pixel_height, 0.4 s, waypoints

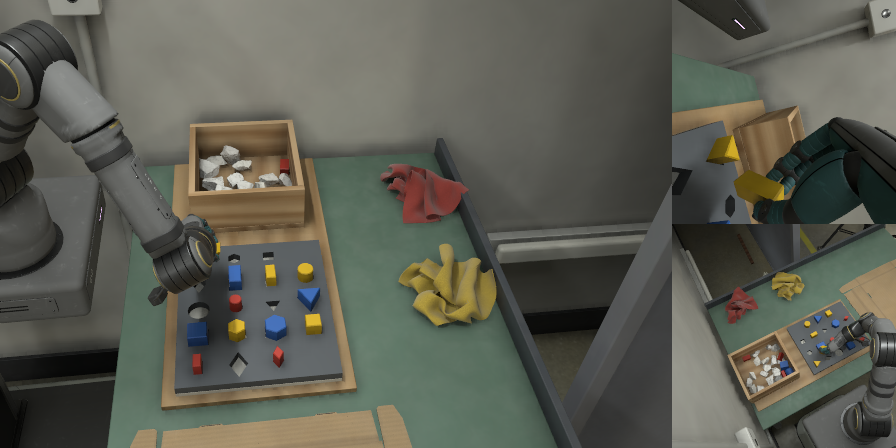R -174 788 796, 31 84 44, -43 -29 86, 15, tips 13 19 104, 17 46 105, 4 47 105. Base. Camera 897, 3 67 74, 100 -5 0

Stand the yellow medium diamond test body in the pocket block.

R200250106496471473487t501514497i499491497m500495498 B500500500
